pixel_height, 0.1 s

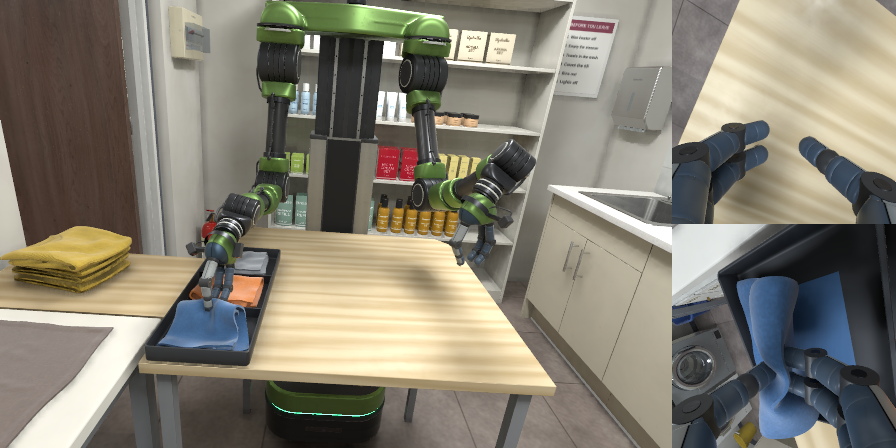R -223 458 722, -4 83 -55, 19 55 81, 3, tips 0 -14 144, 12 6 145, -12 4 145. L 334 363 837, 0 100 0, -90 0 -44, 24, tips 0 21 146, 12 -20 147, -12 -20 147. Base. Camera 534, 3 34 94, 100 -8 0

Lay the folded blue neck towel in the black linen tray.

R214301068498500500497t500522488i500484491m500484492 L467257171t500500500i500499500m500500500 B500500500
